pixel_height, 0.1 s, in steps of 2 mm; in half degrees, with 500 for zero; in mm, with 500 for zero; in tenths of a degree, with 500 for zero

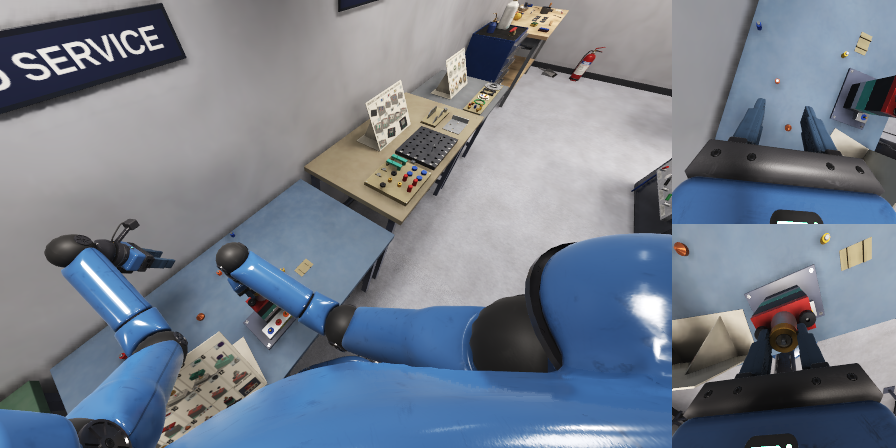R -257 716 265, -1 100 1, 75 0 66, 37. L -559 649 340, 20 90 38, 88 0 -48, 51. Base. Camera 1745, 0 80 60, 100 0 0

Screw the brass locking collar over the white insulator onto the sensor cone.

R257289511500500500463 L162258548 B500500500
